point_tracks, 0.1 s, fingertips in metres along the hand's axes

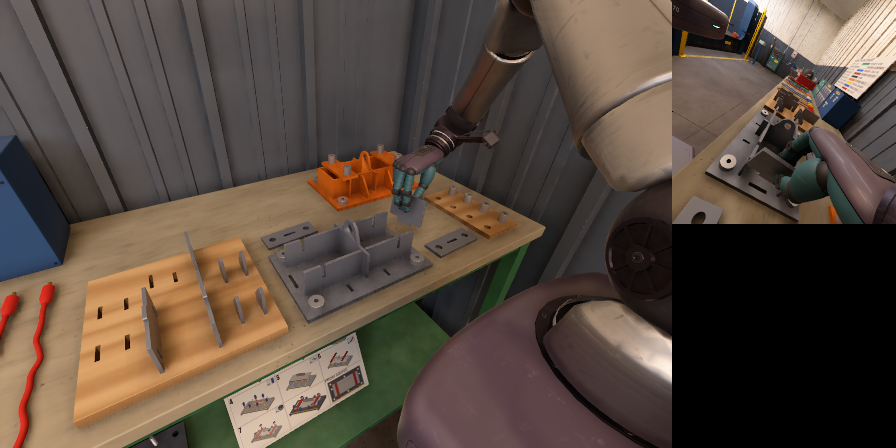R 159 -42 687, -19 92 35, -84 3 -54, 1, tips 15 38 124, 23 54 125, 7 54 125, -10 42 56, -22 42 51. Base. Camera 434, 1 -83 -56
0: (421.9, 150.3, 0.645)
1: (409.8, 204.1, 0.693)
2: (403.0, 204.1, 0.681)
3 thumb: (0.015, 0.038, 0.124)
4 index: (0.023, 0.054, 0.125)
5 middle: (0.007, 0.054, 0.125)
6 ring: (-0.010, 0.042, 0.056)
7 little: (-0.022, 0.042, 0.051)
base: (0.000, 0.000, 0.000)

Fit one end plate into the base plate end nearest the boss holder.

0: (419.9, 163.0, 0.661)
1: (408.0, 214.8, 0.709)
2: (401.8, 214.9, 0.698)
3 thumb: (0.016, 0.049, 0.120)
4 index: (0.022, 0.047, 0.123)
5 middle: (0.006, 0.049, 0.123)
7 little: (-0.021, 0.042, 0.051)
